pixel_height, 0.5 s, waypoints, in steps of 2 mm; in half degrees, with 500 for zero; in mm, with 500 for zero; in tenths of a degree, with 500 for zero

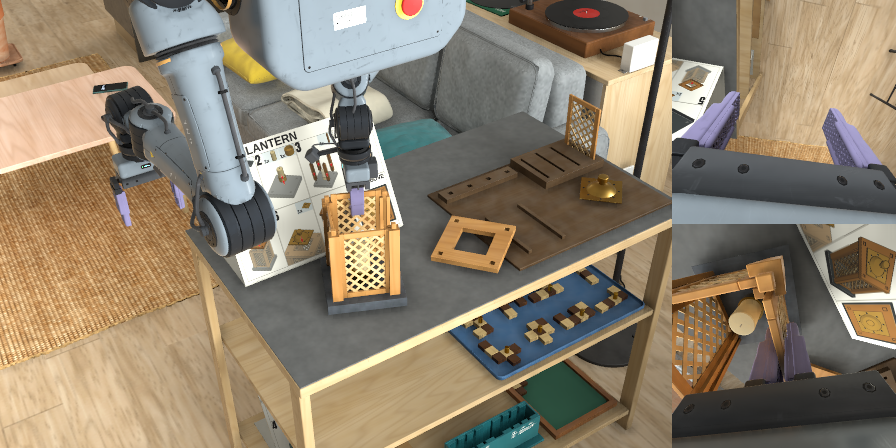R -7 974 1407, 0 100 0, -11 0 99, 10. L -389 834 1230, 0 100 0, -88 0 -48, 94. Base. Camera 1966, -3 59 81, 100 5 0

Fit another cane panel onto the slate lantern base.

R356211490500500500497 B500500500
